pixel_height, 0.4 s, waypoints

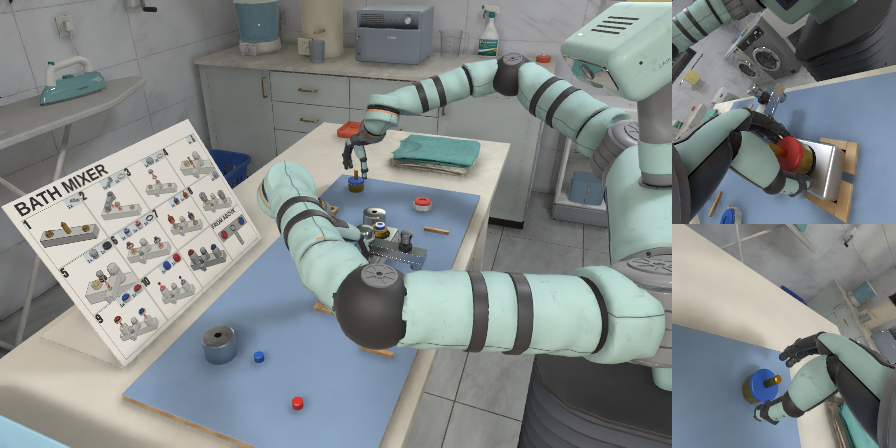R 38 519 1182, 0 100 0, -50 0 87, 61, tips 12 2 105, 20 76 106, 6 76 105. L 4 511 726, 0 100 0, -86 0 -51, 50, tips 13 -8 104, 20 -71 105, 5 -71 105. Base. Camera 587, -1 50 87, 100 3 0

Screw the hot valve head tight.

R355169068500500500501t500500500i500500500m500500500 L346269076500448500499t500501500i500499500m500500500
